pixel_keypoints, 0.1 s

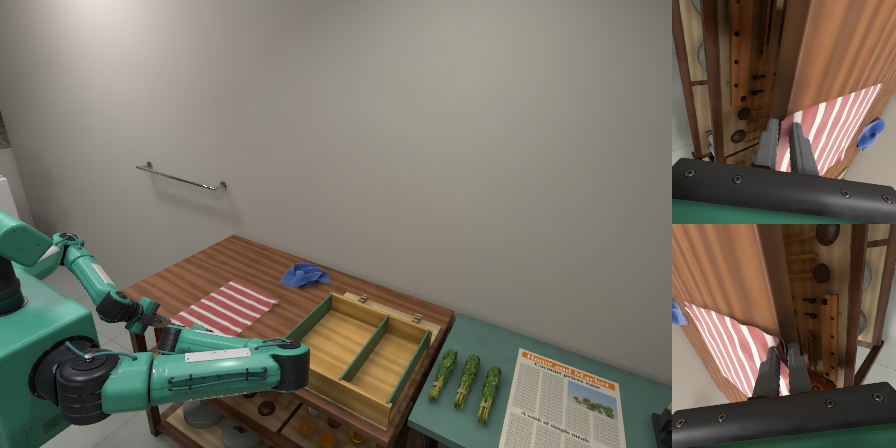R -408 401 1257, 19 38 90, -39 87 -29, 10. L -596 347 1353, 43 46 78, 40 -87 29, 13. Base. Camera 912, 5 -91 -41

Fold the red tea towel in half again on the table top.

R355676501377673502371691499 L301631501332639501327652501 B500500500
